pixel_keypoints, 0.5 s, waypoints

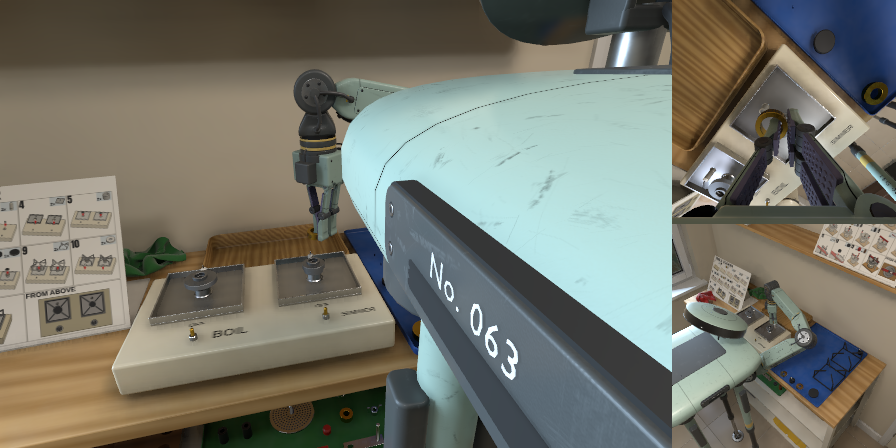R -25 7 696, 4 92 40, 79 22 -58, 8. Base. Camera 443, -4 -92 -39

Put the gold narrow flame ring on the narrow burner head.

R478434474478525472487529477 B500500500
